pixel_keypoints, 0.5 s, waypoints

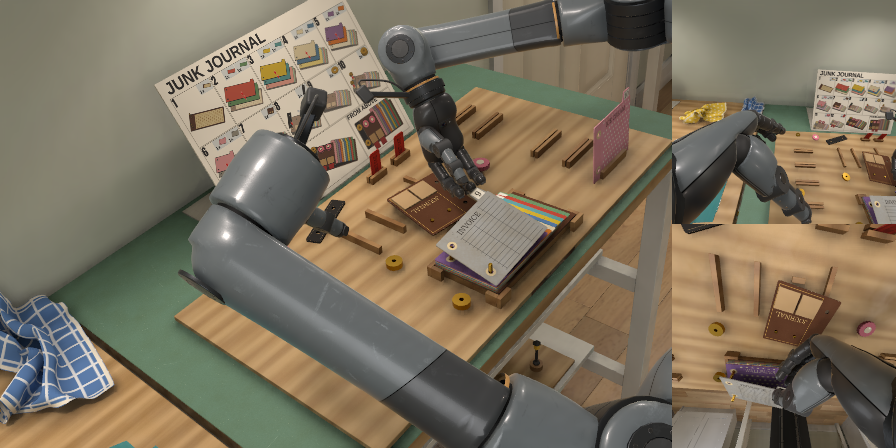R 186 -62 1156, 38 72 -58, 23 53 82, 11, tips 17 33 123, 25 61 124, 6 60 124, -14 60 120. L -52 1 824, 44 27 85, 88 6 -48, 96, tips 17 13 122, 29 -106 123, 6 -107 125, -18 -107 121. Base. Camera 1581, -14 -78 -61

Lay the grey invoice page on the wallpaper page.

R585353505620422506622438503t500501500i500499500m500500500r500499500 L386446499 B500500500
